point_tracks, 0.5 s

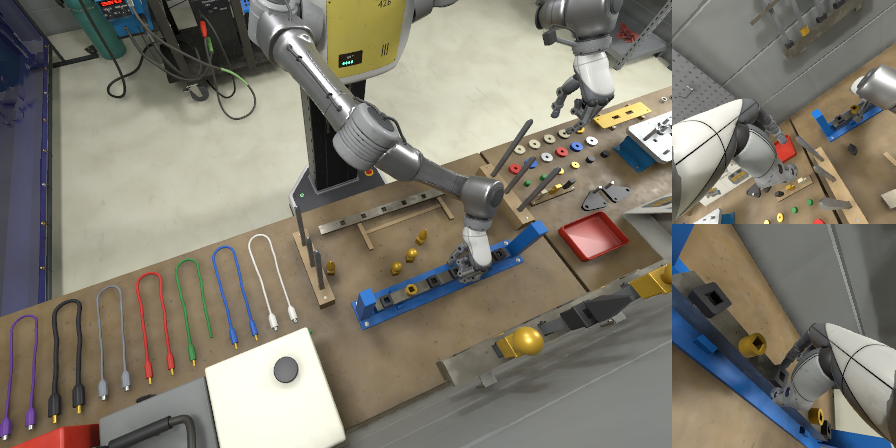R 334 128 912, -37 56 74, 37 82 -44, 21, tips 14 25 134, 16 77 135, 7 47 70, -11 46 63. L 540 -245 787, 0 47 88, -38 -81 44, 22, tips 14 -24 134, 16 -78 135, 7 -47 80, -11 -44 71. Base. Camera 1727, 0 -47 -88
0: (487.3, 247.5, 0.824)
1: (452.3, 263.1, 0.921)
2: (460.2, 276.3, 0.903)
3: (0.014, 0.025, 0.134)
4: (0.016, 0.077, 0.135)
5: (0.007, 0.047, 0.070)
6: (-0.011, 0.046, 0.063)
10: (597.6, 76.2, 0.681)
11: (556.5, 114.0, 0.796)
12: (568.4, 125.9, 0.778)
13: (0.014, -0.024, 0.134)
14: (0.016, -0.078, 0.135)
15: (0.007, -0.047, 0.080)
16: (-0.011, -0.044, 0.071)
base: (0.000, 0.000, 0.000)

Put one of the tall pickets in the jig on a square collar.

0: (492.9, 243.5, 0.808)
1: (456.8, 259.2, 0.907)
2: (465.1, 273.0, 0.889)
3: (0.014, 0.024, 0.134)
5: (0.007, 0.047, 0.079)
6: (-0.011, 0.043, 0.071)
10: (597.6, 76.2, 0.681)
11: (556.6, 114.1, 0.796)
12: (568.4, 125.9, 0.778)
13: (0.015, -0.024, 0.134)
14: (0.016, -0.077, 0.135)
16: (-0.011, -0.043, 0.070)
